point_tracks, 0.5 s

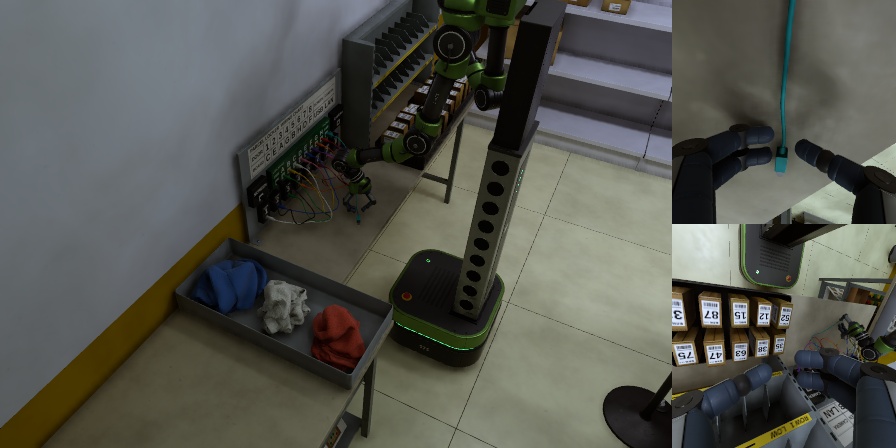R 427 -623 2382, -32 89 32, -21 27 -94, 22, tips 0 -20 130, 12 18 131, -12 19 130. L 90 -51 2263, -4 86 51, 100 2 3, 20, tips 0 19 129, 12 -18 130, -12 -18 131. Base. Camera 1490, 1 -74 -67
0: (446.5, 48.5, 2.343)
1: (435.7, 76.3, 2.402)
2: (435.4, 76.5, 2.362)
3: (0.000, -0.020, 0.130)
4: (0.012, 0.018, 0.131)
5: (-0.012, 0.019, 0.130)
10: (359.0, 183.9, 2.202)
11: (362.2, 210.5, 2.264)
12: (352.4, 210.3, 2.263)
13: (0.000, 0.019, 0.129)
14: (0.012, -0.018, 0.130)
15: (-0.012, -0.018, 0.131)
base: (0.000, 0.000, 0.000)

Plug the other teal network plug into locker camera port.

0: (446.5, 48.4, 2.343)
1: (435.8, 76.3, 2.402)
2: (435.4, 76.5, 2.363)
4: (0.012, 0.019, 0.131)
5: (-0.012, 0.019, 0.131)
10: (359.3, 188.5, 2.217)
11: (362.1, 214.9, 2.279)
12: (352.6, 214.6, 2.278)
13: (0.000, 0.017, 0.129)
14: (0.012, -0.016, 0.131)
15: (-0.012, -0.016, 0.131)
